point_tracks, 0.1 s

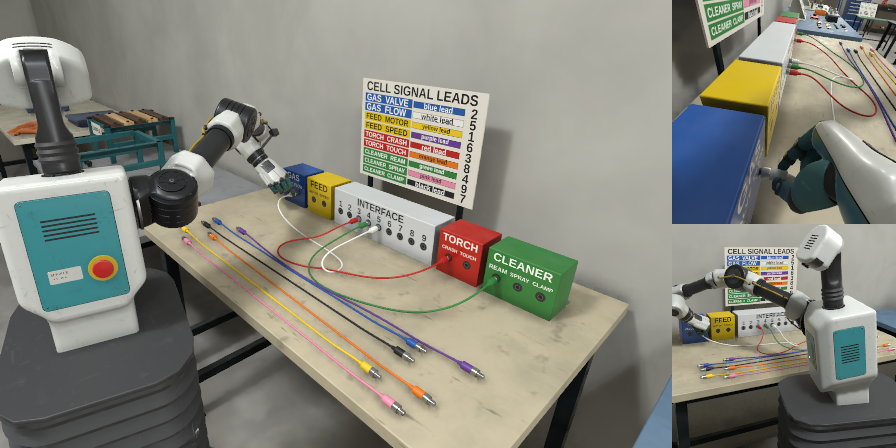R -156 -109 1498, 41 68 60, 54 35 -76, 0, tips 14 40 123, 15 63 125, 7 45 63, -10 43 56, -22 42 51. Base. Camera 587, 1 -91 -42
0: (271.8, 164.2, 1.425)
1: (287.9, 190.1, 1.506)
2: (290.6, 191.9, 1.490)
3: (0.014, 0.040, 0.123)
4: (0.015, 0.063, 0.125)
5: (0.007, 0.045, 0.063)
6: (-0.010, 0.043, 0.056)
7: (-0.022, 0.042, 0.051)
base: (0.000, 0.000, 0.000)

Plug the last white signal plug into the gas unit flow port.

0: (274.0, 164.1, 1.425)
1: (289.8, 189.8, 1.506)
2: (292.6, 191.5, 1.491)
3: (0.023, 0.069, 0.108)
4: (0.021, 0.030, 0.109)
6: (-0.010, 0.044, 0.056)
